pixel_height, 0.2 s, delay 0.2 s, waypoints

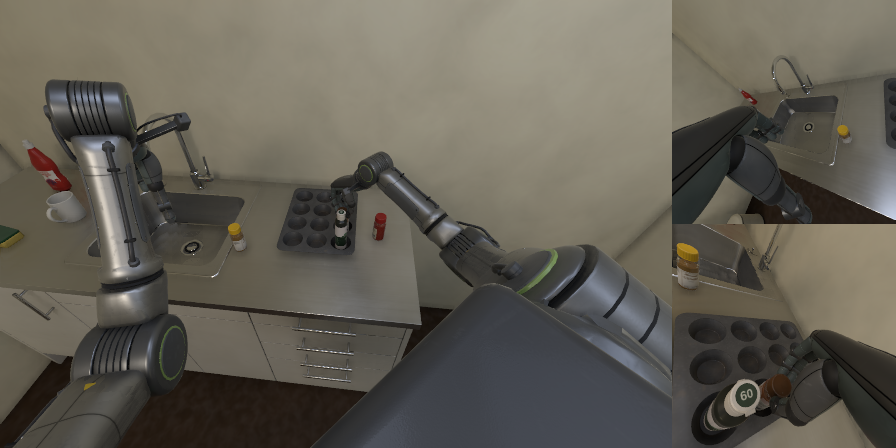R 24 642 745, 0 100 0, -63 0 78, 31, tips 18 30 148, 25 80 149, 5 78 149, -15 73 145, -33 75 130. L -362 364 459, 0 100 0, 63 0 -78, 114, tips 18 13 147, 25 -124 148, 5 -124 149, -15 -125 145, -33 -123 122. Camera 749, 0 69 72, 100 0 0

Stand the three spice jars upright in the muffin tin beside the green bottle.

R344205128500500500502t500499500i500501500m500501500r500501500l500501500 L158197384500500500500
